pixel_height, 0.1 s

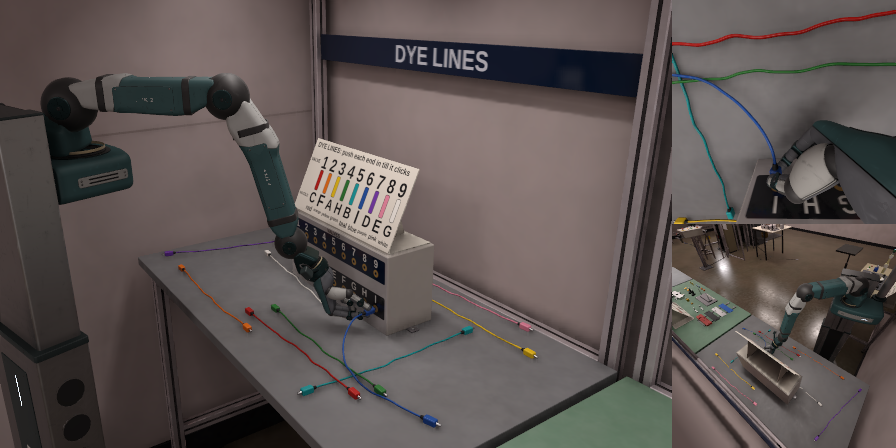R 60 681 1310, 95 24 -19, -20 96 21, 1, tips 18 36 123, 16 58 125, 6 45 62. Base. Camera 737, 0 34 94, 100 1 0

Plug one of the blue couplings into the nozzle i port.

R369307058499499499499t501531484i507467482m500500500 B500500500
